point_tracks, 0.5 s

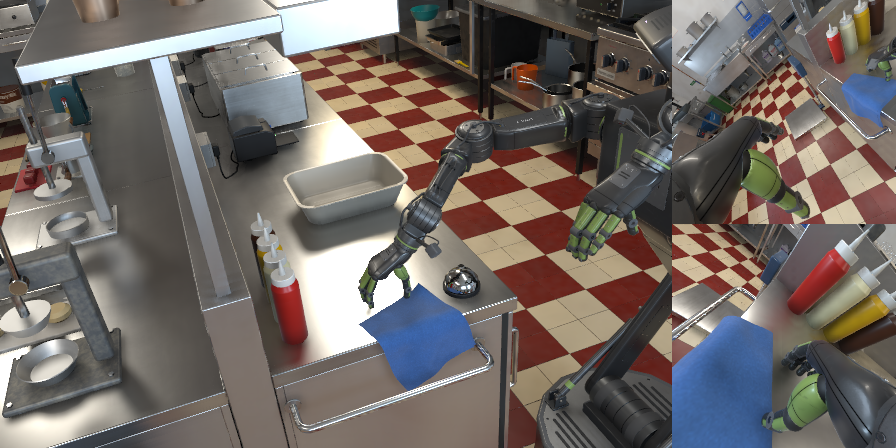R 125 177 1453, 11 85 52, -96 22 -15, 75, tips 16 1 125, 21 91 126, 4 91 125, -12 88 122, -27 87 109. L 450 24 1022, 12 85 52, 94 -26 20, 96, tips 15 12 123, 21 -106 124, 4 -106 125, -13 -107 122, -28 -104 102. Camera 1836, -12 -85 -52
0: (383.8, 255.8, 1.391)
1: (405.8, 292.2, 1.461)
2: (368.2, 301.5, 1.446)
3: (0.016, 0.001, 0.125)
4: (0.021, 0.091, 0.126)
5: (0.004, 0.091, 0.125)
6: (-0.012, 0.088, 0.122)
7: (-0.027, 0.087, 0.109)
10: (610.5, 173.8, 0.959)
11: (631.5, 228.0, 1.034)
12: (572.6, 246.4, 1.010)
13: (0.015, 0.012, 0.123)
14: (0.021, -0.106, 0.124)
15: (0.004, -0.106, 0.125)
16: (-0.013, -0.107, 0.122)
17: (-0.028, -0.104, 0.102)

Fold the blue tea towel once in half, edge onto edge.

0: (374.2, 241.5, 1.448)
1: (397.0, 276.8, 1.519)
2: (358.0, 286.2, 1.503)
3: (0.014, -0.003, 0.125)
4: (0.021, 0.095, 0.126)
5: (0.004, 0.094, 0.125)
6: (-0.012, 0.094, 0.121)
7: (-0.027, 0.094, 0.107)
10: (610.4, 173.8, 0.959)
11: (631.3, 228.1, 1.034)
12: (572.5, 246.4, 1.010)
